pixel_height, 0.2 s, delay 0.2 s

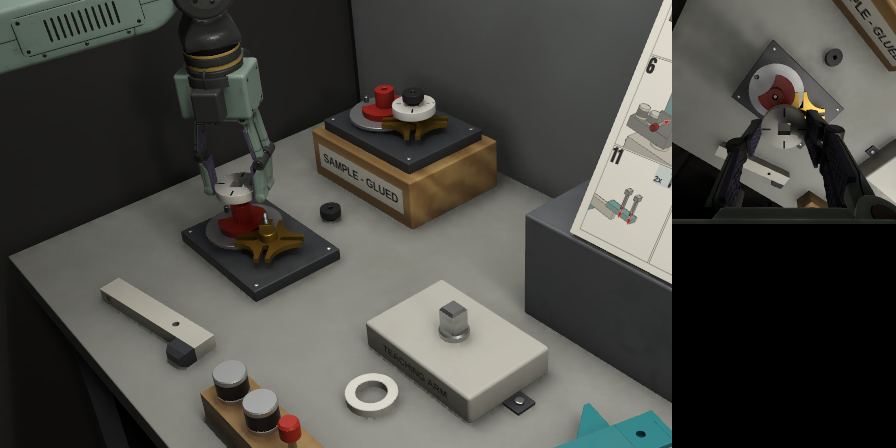R -177 554 971, 0 100 0, 98 0 -22, 54. Base. Camera 664, -6 54 84, 99 10 0

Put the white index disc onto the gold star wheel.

R260195094500492500491
